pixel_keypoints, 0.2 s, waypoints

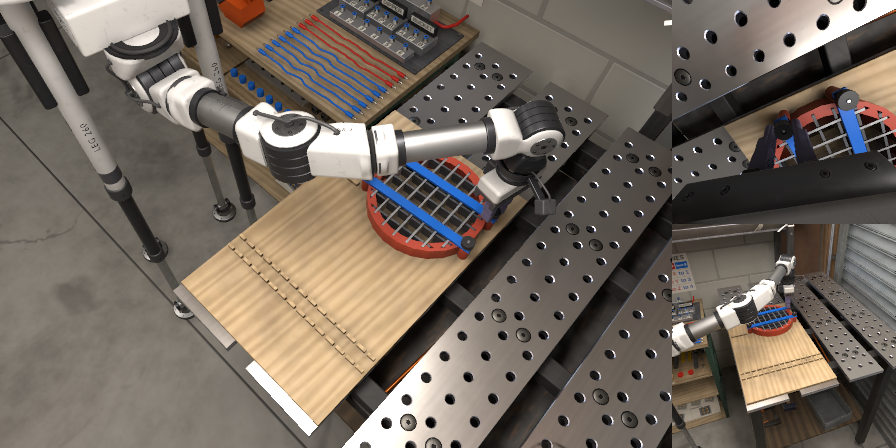R 291 -25 947, -2 52 86, -83 48 -30, 23. Base. Camera 859, 1 -52 -85

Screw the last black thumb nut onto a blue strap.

R677419501661478494651479506 B500500500
